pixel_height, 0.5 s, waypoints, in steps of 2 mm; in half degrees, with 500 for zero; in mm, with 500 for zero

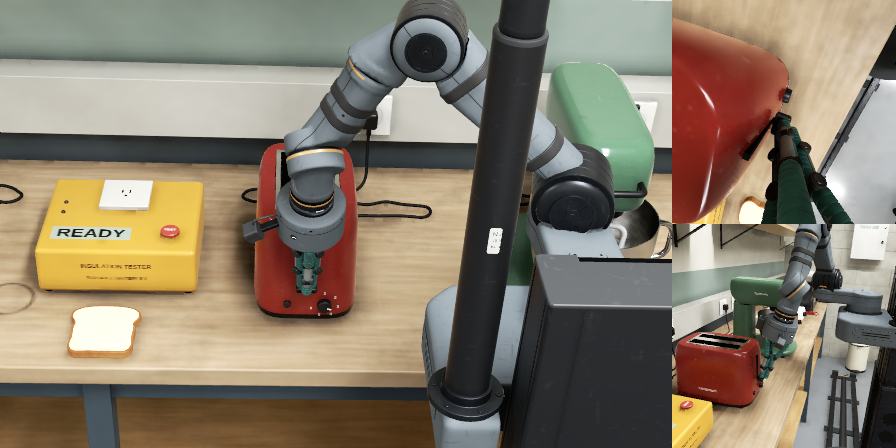R 4 1073 1390, -1 96 27, 88 14 -45, 2. Camera 2031, 3 57 82, 100 -5 0

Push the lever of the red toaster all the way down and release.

R306288481499500500498
